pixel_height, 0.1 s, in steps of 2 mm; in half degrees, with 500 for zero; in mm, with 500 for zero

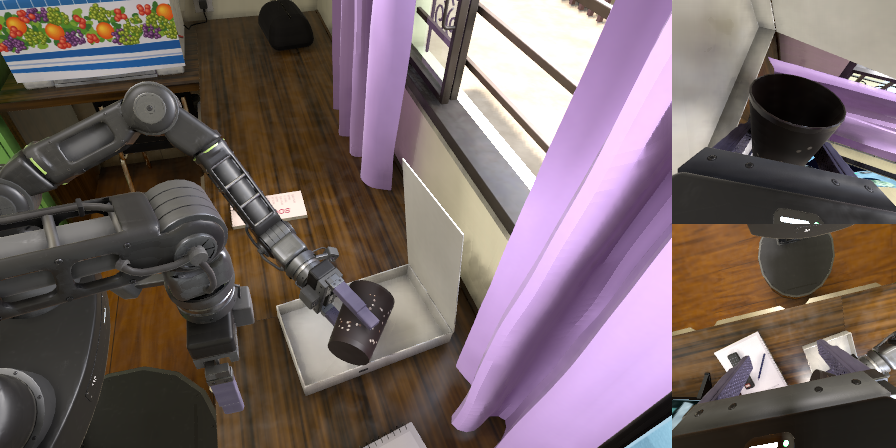R -140 556 279, 0 100 0, -23 0 97, 110. L 57 737 426, 67 19 -71, 16 -98 -12, 87. Camera 1623, 0 72 69, 100 -1 0

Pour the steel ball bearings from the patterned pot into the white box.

R228359534500500500500 L363332441488496512490
